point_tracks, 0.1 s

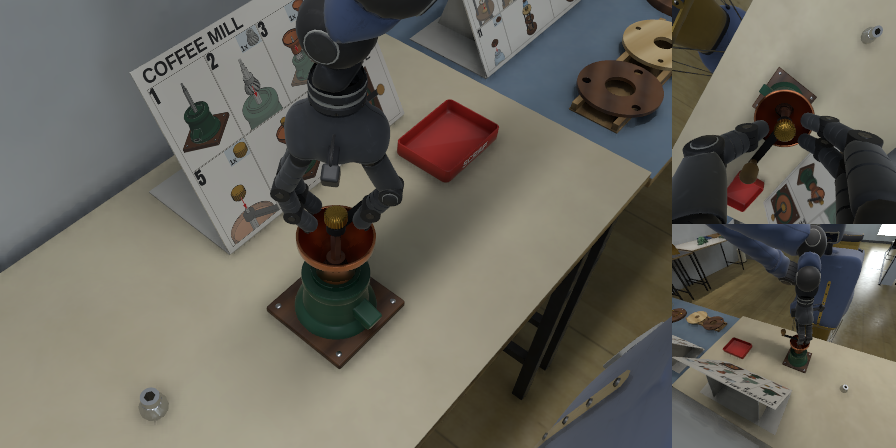R 1 -14 874, 0 64 77, -99 -12 9, 40, tips 0 -32 177, 15 31 178, -15 31 178. Camera 873, 0 -64 -77
0: (336.1, 138.5, 0.781)
1: (360.4, 214.2, 0.871)
2: (311.1, 208.4, 0.876)
3: (0.000, -0.032, 0.177)
4: (0.015, 0.031, 0.178)
5: (-0.015, 0.031, 0.178)

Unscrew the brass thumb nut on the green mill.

0: (336.0, 138.6, 0.781)
1: (357.7, 213.9, 0.871)
2: (313.5, 208.9, 0.876)
3: (0.000, -0.027, 0.177)
4: (0.015, 0.027, 0.178)
5: (-0.015, 0.026, 0.178)
